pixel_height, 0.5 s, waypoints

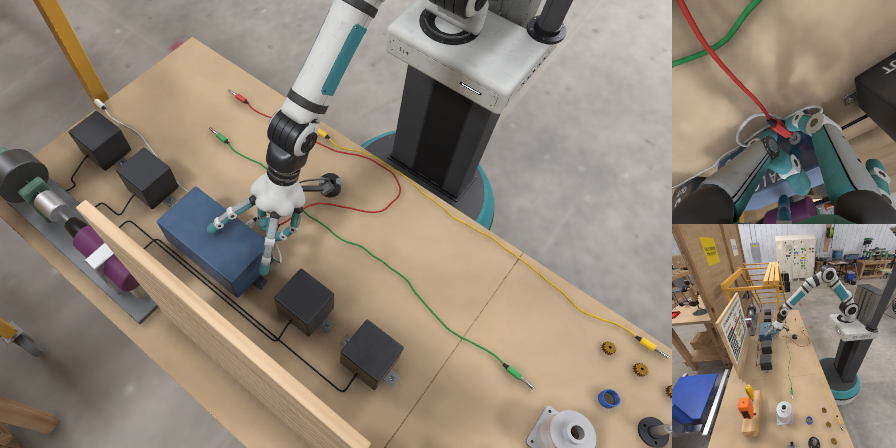R -125 960 502, -23 93 -29, -58 -37 -72, 158, tips 0 28 98, 15 -4 147, 69 95 129, -69 95 129, -16 -5 146. Base. Camera 1008, 1 88 48, 100 -1 0

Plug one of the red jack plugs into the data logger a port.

R277223044500500500499t500500500i500499499m500500500r500500500l500500500 B500500500
